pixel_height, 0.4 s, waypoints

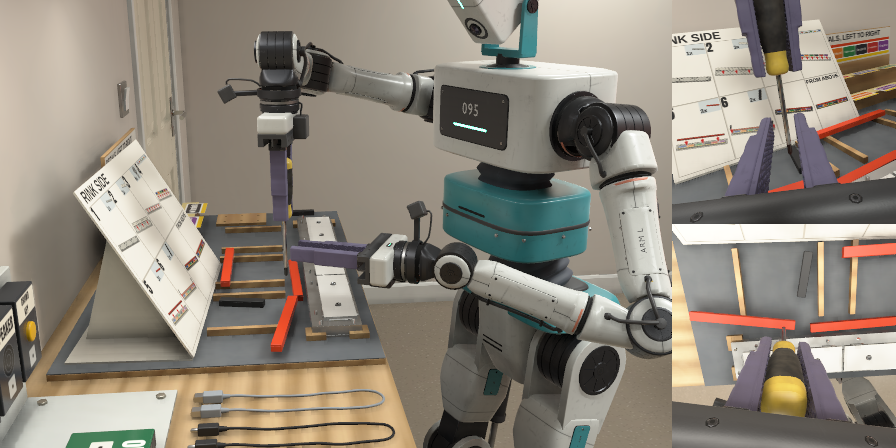R -92 335 1225, 0 100 0, 13 0 99, 29. L -62 402 1213, -94 1 34, 34 0 94, 24. Base. Camera 531, 0 28 96, 100 1 0

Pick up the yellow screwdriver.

R284207196500495500490 L341268129500500500500 B500500500
